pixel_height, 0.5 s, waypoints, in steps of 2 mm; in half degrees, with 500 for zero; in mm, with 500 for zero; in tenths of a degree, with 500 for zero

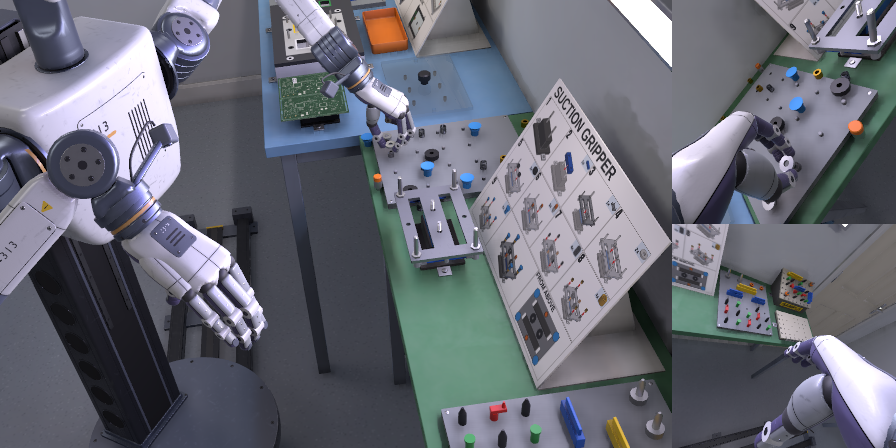R -203 626 605, 0 100 0, 89 0 -45, 96, tips 15 -12 123, 21 106 124, 4 106 125, -13 107 122, -28 104 102. L 24 888 1298, 0 100 0, -95 0 30, 14, tips 15 -33 124, 24 -61 125, 6 -63 124, -10 -40 59, -21 -39 53. Base. Camera 1754, -6 64 76, 100 10 0

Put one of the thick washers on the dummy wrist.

R213309564i500500500m500500500r500500500 L395144444501499500486t501493498i499505499m500502499r500499499l500499499 B500500500
